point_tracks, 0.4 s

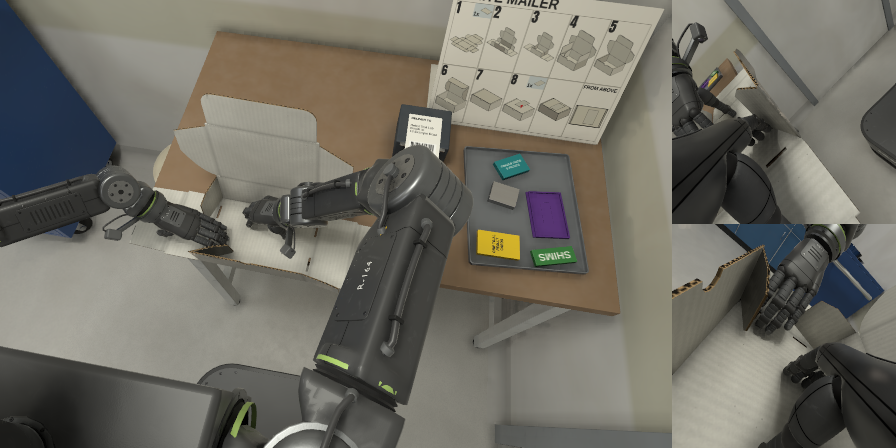R -147 14 915, -3 40 92, -91 -39 14, 81, tips 12 -9 104, 17 86 105, 3 85 104, -11 87 102, -24 85 87. L -311 40 912, -1 42 91, -97 -23 10, 81, tips 13 31 89, 18 -111 89, 3 -110 90, -11 -111 88, -26 -106 69. Base. Camera 1652, 1 -42 -91
0: (260.3, 205.4, 0.805)
1: (288.2, 238.5, 0.908)
2: (247.0, 220.6, 0.922)
3: (0.012, -0.009, 0.104)
4: (0.017, 0.086, 0.105)
5: (0.003, 0.085, 0.104)
6: (-0.011, 0.087, 0.102)
7: (-0.024, 0.085, 0.087)
10: (172.9, 217.5, 0.803)
11: (170.1, 235.9, 0.916)
12: (213.4, 246.9, 0.907)
13: (0.013, 0.031, 0.089)
14: (0.018, -0.111, 0.089)
15: (0.003, -0.110, 0.090)
16: (-0.011, -0.111, 0.088)
17: (-0.026, -0.106, 0.069)
base: (0.000, 0.000, 0.000)

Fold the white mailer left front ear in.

0: (261.7, 207.5, 0.813)
1: (289.2, 240.2, 0.916)
2: (248.8, 222.7, 0.930)
3: (0.012, -0.006, 0.104)
5: (0.003, 0.085, 0.105)
7: (-0.024, 0.086, 0.087)
10: (145.8, 210.7, 0.802)
11: (144.9, 234.4, 0.912)
12: (190.9, 236.9, 0.910)
14: (0.019, -0.111, 0.090)
15: (0.003, -0.111, 0.090)
16: (-0.010, -0.111, 0.087)
17: (-0.027, -0.105, 0.070)
